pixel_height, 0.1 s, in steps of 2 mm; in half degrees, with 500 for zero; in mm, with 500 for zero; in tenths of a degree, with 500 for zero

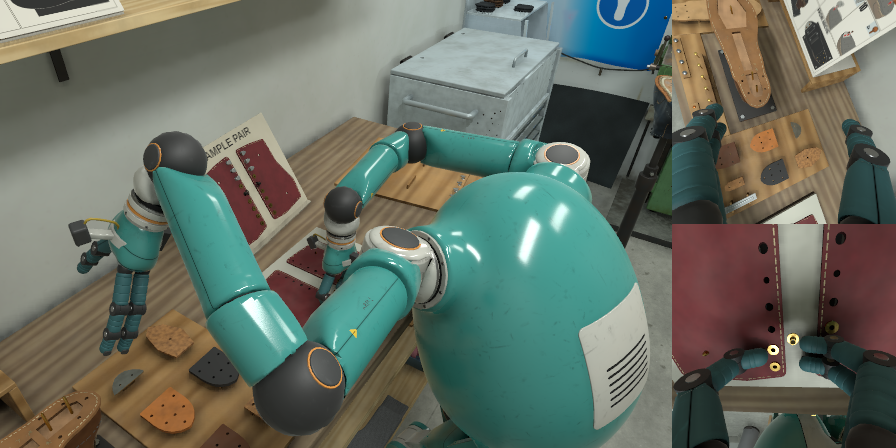R 3 767 791, -4 100 -6, 56 7 82, 30, tips 0 -25 129, 12 23 131, -12 23 130. L -319 482 489, -54 82 -18, -55 -19 81, 126, tips 0 75 145, 12 -74 147, -12 -74 147. Base. Camera 1611, 0 58 81, 100 0 0

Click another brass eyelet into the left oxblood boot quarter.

R336298421t500500500i500500500m500500500 B500500500
